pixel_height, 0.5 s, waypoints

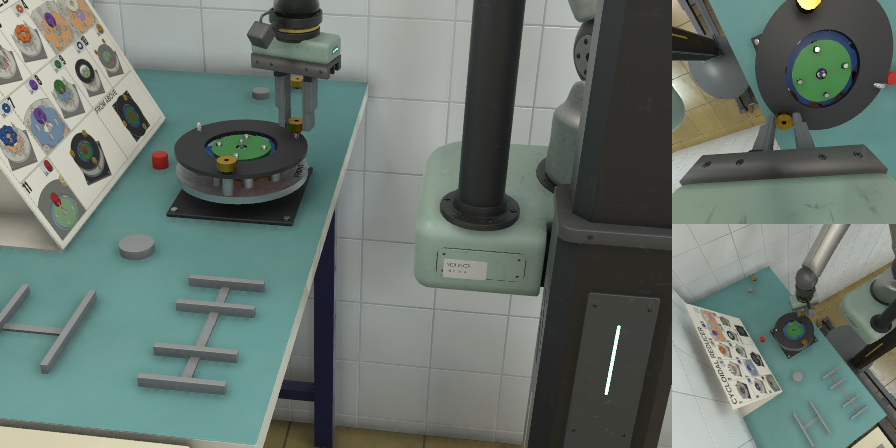R -49 515 1212, 0 100 0, -92 0 39, 25. Camera 614, 0 49 87, 100 -1 0

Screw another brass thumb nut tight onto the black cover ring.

R296121094500500500475
